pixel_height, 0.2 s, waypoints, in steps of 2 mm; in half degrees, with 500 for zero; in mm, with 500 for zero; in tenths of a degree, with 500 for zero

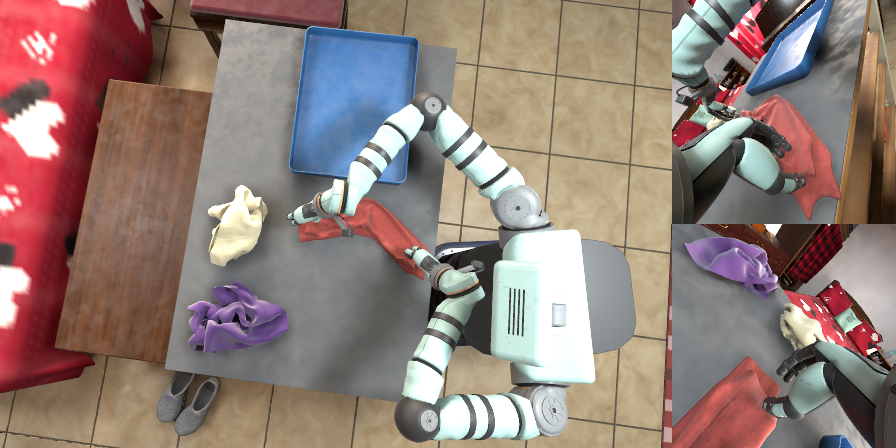R -80 1186 153, 0 100 0, -99 0 -15, 32, tips 13 17 104, 18 62 105, 3 62 105. L 218 1192 47, 0 100 0, 74 0 -67, 32, tips 13 -17 105, 18 -62 105, 3 -62 105. Base. Camera 2034, 0 99 12, 100 0 0

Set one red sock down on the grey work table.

R307219421500500500501t500500500i500500500m500500500 L418259419500500500501t500500500i499500500m500501500
